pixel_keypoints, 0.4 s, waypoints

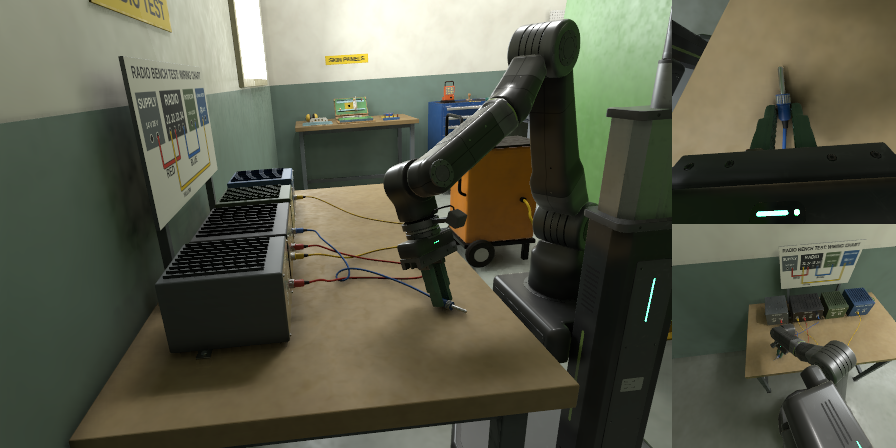R 197 137 775, 28 96 6, -75 26 -61, 17. Base. Camera 414, -6 -94 -33

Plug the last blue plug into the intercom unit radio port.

R585510498606599491600605505 B500500500
